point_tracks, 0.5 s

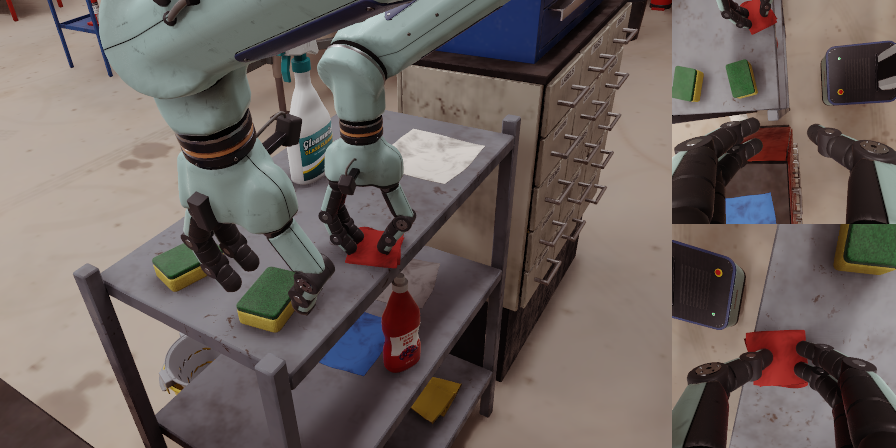R 50 23 941, 8 82 56, -92 -16 36, 28, tips 0 -26 176, 15 25 178, -15 25 178. L -68 57 614, 14 68 72, 82 33 -46, 60, tips 0 42 176, 15 -41 178, -15 -40 178. Camera 1478, -8 -82 -56
0: (363.1, 170.5, 0.873)
1: (382.2, 240.7, 0.932)
2: (353.1, 235.6, 0.949)
3: (0.000, -0.026, 0.176)
4: (0.015, 0.025, 0.178)
5: (-0.015, 0.025, 0.178)
10: (237.8, 195.1, 0.527)
11: (299.1, 294.8, 0.596)
12: (237.9, 265.2, 0.633)
13: (0.000, 0.042, 0.176)
14: (0.015, -0.041, 0.178)
15: (-0.015, -0.040, 0.178)

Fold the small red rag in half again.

0: (368.5, 175.0, 0.864)
1: (385.4, 248.2, 0.918)
2: (359.8, 237.9, 0.945)
3: (0.000, -0.026, 0.177)
5: (-0.015, 0.025, 0.177)
10: (237.8, 195.0, 0.527)
11: (299.1, 294.7, 0.596)
12: (237.9, 265.1, 0.633)
13: (0.000, 0.041, 0.176)
